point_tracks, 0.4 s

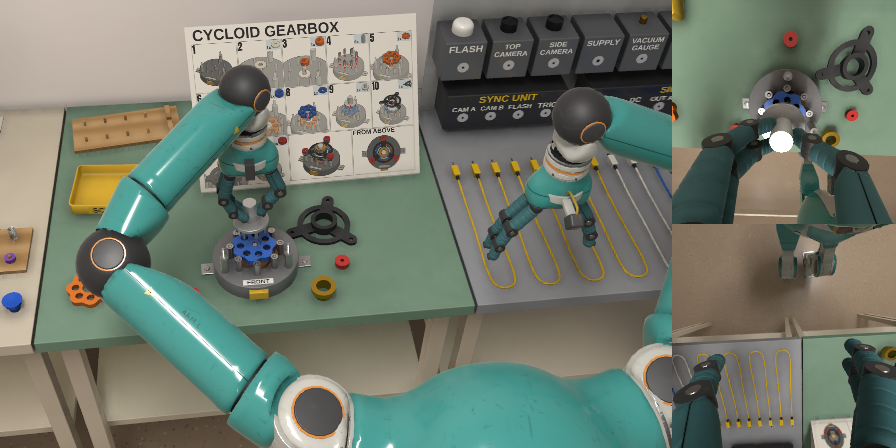R 300 27 1205, -4 69 72, -99 7 -12, 126, tips 0 -75 146, 12 74 147, -12 74 147. L -135 -24 1321, -3 69 72, 99 -7 12, 12, tips 0 15 145, 12 -16 147, -12 -12 146. Base. Camera 1081, 4 -69 -72
0: (559.2, 181.4, 1.118)
1: (587.8, 237.6, 1.213)
2: (491.7, 244.8, 1.196)
3: (0.000, -0.075, 0.146)
4: (0.012, 0.074, 0.147)
5: (-0.012, 0.074, 0.147)
10: (247.3, 151.6, 1.235)
11: (260.7, 207.4, 1.323)
12: (240.4, 208.8, 1.319)
13: (0.000, 0.015, 0.145)
14: (0.012, -0.016, 0.147)
15: (-0.012, -0.012, 0.146)
base: (0.000, 0.000, 0.000)

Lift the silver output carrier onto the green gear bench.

0: (559.2, 181.4, 1.118)
1: (587.7, 237.7, 1.213)
2: (491.6, 244.9, 1.196)
10: (201.8, 133.8, 1.238)
11: (213.7, 191.1, 1.326)
12: (201.2, 191.6, 1.324)
13: (0.000, -0.004, 0.136)
14: (0.012, 0.003, 0.139)
15: (-0.012, -0.001, 0.141)
